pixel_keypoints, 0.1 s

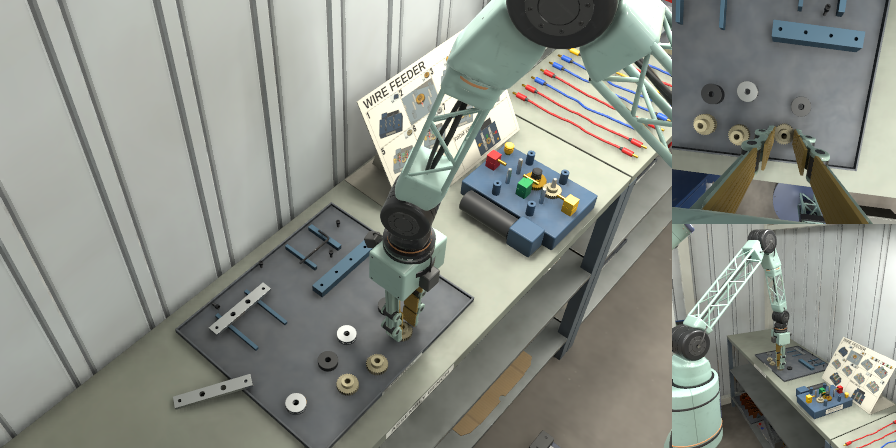R 130 191 1515, 2 65 76, 69 -56 46, 36. Base. Camera 2099, -3 -65 -76

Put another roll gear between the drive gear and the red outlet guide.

R568590500562648505568639494 B500500500
